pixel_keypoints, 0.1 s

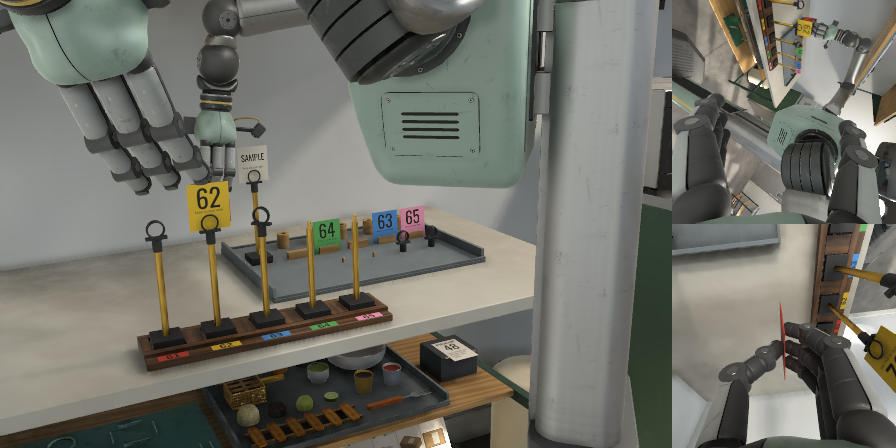R -235 -66 1314, -9 98 15, 41 18 -90, 0, tips 0 -8 145, 23 7 146, 0 6 147, -23 5 147. L -132 -107 522, 19 22 96, -11 -96 24, 126, tips 0 76 145, 23 -74 147, 0 -74 147, -23 -74 147. Base. Camera 527, -3 -96 -27

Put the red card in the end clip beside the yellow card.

R365341472360438472362439471t500511495i500495498m500493497r500494497 L235158499i500500500m500500500r500500500 B500500500
